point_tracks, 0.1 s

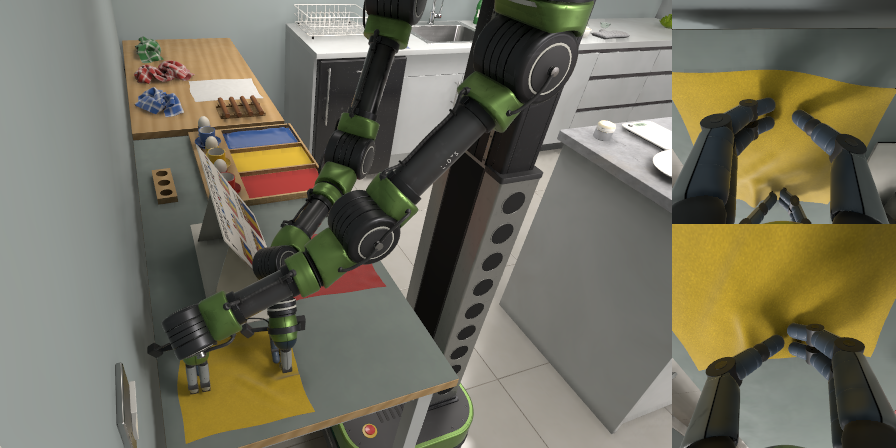R -117 301 1041, -8 80 60, -28 -59 76, 3, tips 0 -8 141, 12 12 144, -12 12 144. L -283 318 992, -8 80 59, -27 -59 76, 18, tips 0 18 145, 12 -18 147, -12 -17 147. Base. Camera 1685, 8 -80 -60
0: (281.9, 324.1, 0.969)
1: (282.4, 365.3, 1.032)
2: (280.4, 356.7, 1.050)
3: (0.000, -0.008, 0.141)
4: (0.012, 0.012, 0.144)
5: (-0.012, 0.012, 0.144)
10: (193.3, 338.2, 0.920)
11: (198.3, 368.5, 1.006)
12: (199.2, 383.9, 0.977)
13: (0.000, 0.018, 0.145)
14: (0.012, -0.018, 0.147)
15: (-0.012, -0.017, 0.147)
base: (0.000, 0.000, 0.000)

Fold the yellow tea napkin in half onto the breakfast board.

0: (281.9, 324.1, 0.969)
1: (282.6, 366.3, 1.030)
2: (280.2, 356.0, 1.051)
3: (0.000, -0.018, 0.146)
4: (0.012, 0.017, 0.147)
5: (-0.012, 0.018, 0.147)
10: (193.4, 338.4, 0.921)
11: (198.4, 368.7, 1.006)
12: (199.3, 384.0, 0.977)
